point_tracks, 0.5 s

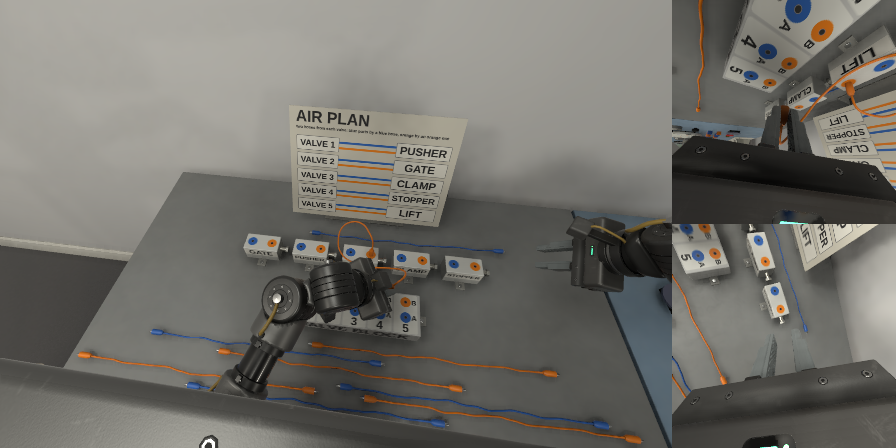R 400 63 584, -22 15 96, 21 -96 19, 22. L 113 141 670, 56 17 81, -32 -86 40, 11. Base. Camera 753, 0 -59 -81
0: (613.0, 252.8, 0.468)
1: (543.0, 266.8, 0.580)
2: (544.8, 245.4, 0.588)
10: (359.6, 287.2, 0.573)
11: (383.9, 280.5, 0.676)
12: (389.5, 293.9, 0.664)
base: (0.000, 0.000, 0.000)

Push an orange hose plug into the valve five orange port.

0: (612.8, 252.8, 0.469)
1: (542.9, 266.8, 0.580)
2: (544.7, 245.4, 0.589)
10: (375.0, 295.7, 0.623)
11: (401.5, 293.1, 0.716)
12: (406.0, 300.8, 0.705)
